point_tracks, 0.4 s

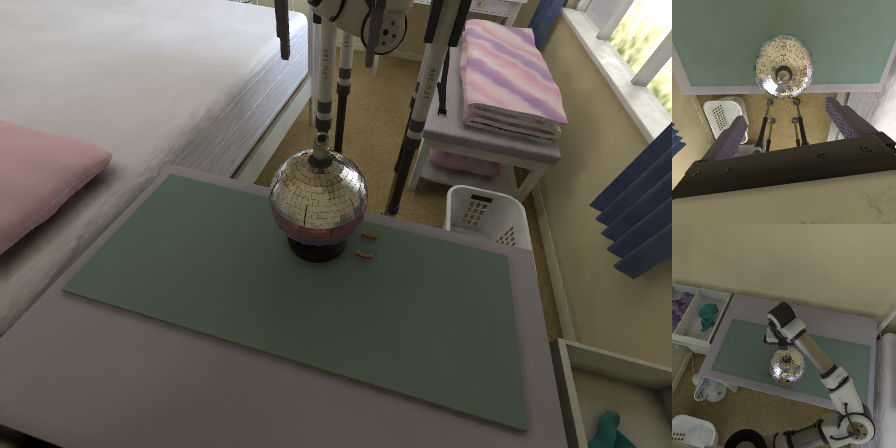R -12 -245 446, -7 65 76, -100 -8 -2, 110. Base. Camera 604, 7 -64 -76
0: (331.4, -60.6, 0.355)
1: (371.7, 55.7, 0.448)
2: (281.4, 47.6, 0.445)
base: (0.000, 0.000, 0.000)

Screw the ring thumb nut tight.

done
